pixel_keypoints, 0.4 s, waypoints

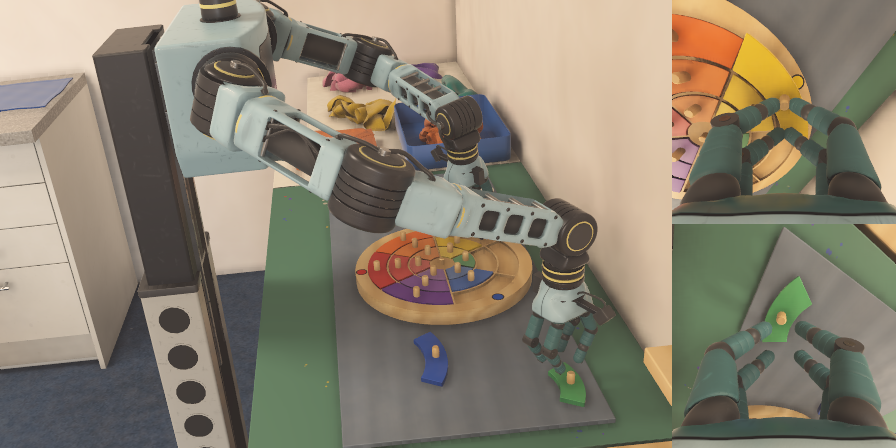R 344 200 1198, 10 89 45, -84 32 -43, 23, tips 19 -20 131, 19 19 132, -19 19 131, -19 -19 131. L 271 -21 1582, 19 80 57, 81 -45 37, 7, tips 19 12 130, 19 -11 130, -19 -6 129, -19 7 129. Base. Camera 812, -10 -89 -45

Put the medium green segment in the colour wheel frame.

R725609507t500500500i500500500m500500500r500500500 L627423506636494505629500506t500495498i500509496m500504498r500496498 B500500500
